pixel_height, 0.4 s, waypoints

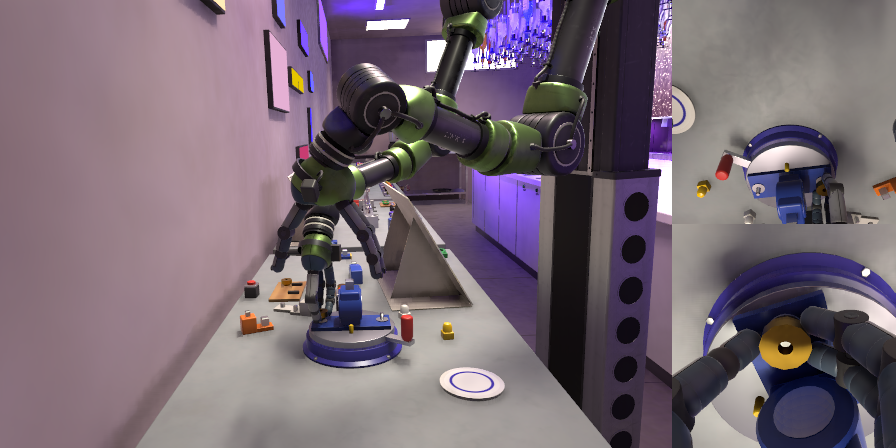R -45 340 928, 0 100 -1, 26 1 97, 23, tips 0 -22 146, 12 18 147, -12 20 147. L -21 182 683, 0 100 0, -96 0 28, 126, tips 0 75 145, 12 -74 147, -12 -74 147. Base. Camera 415, -1 18 98, 100 4 0

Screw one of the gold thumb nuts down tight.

R319310075500500500509t500497500i500507500m500504500 L326263233 B500500500
